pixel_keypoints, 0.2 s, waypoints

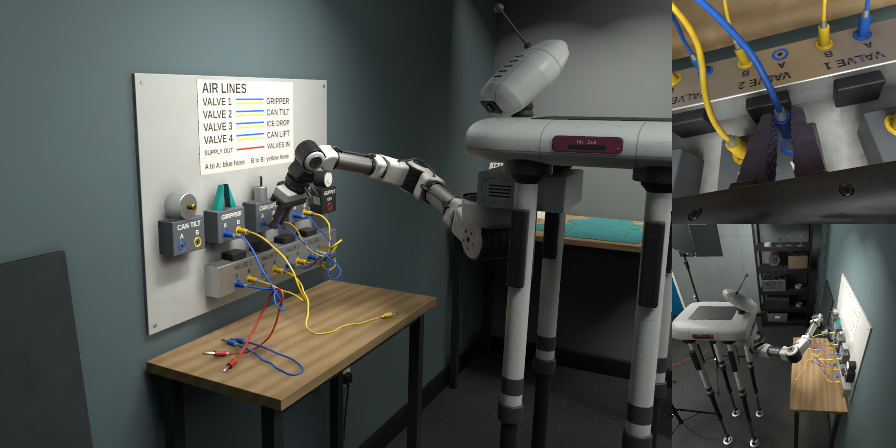R -164 -2 1843, -43 80 42, -52 17 -84, 14. Base. Camera 1491, 0 -98 -19

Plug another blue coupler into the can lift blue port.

R454445504439496501435498507 B500500500
